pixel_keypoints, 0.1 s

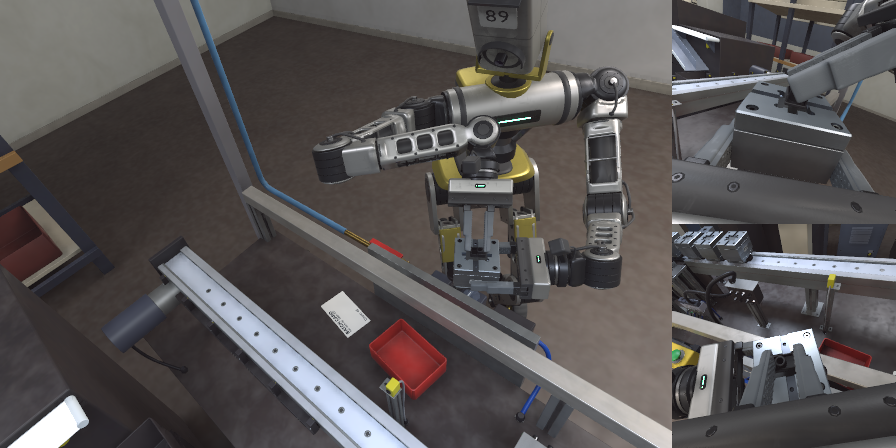R 261 39 769, -6 99 -8, -96 -4 26, 22. L 273 83 807, -95 2 32, 21 -72 66, 80. Camera 967, -16 -69 -71

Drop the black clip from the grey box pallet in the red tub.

R642423488651520488629518486 L707563499638534495639589502
